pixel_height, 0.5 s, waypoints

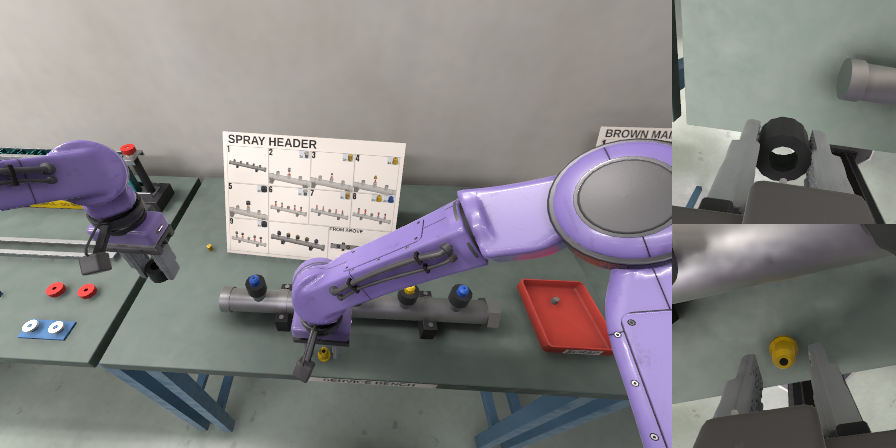R -23 590 238, 0 100 0, 100 0 -8, 38. L -313 445 319, 0 100 0, 100 0 -8, 37. Base. Head 5 46. Camera 628, 0 72 69, 100 0 0

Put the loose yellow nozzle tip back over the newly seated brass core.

R323351020500500500500 L158268182500500500490 B500500500
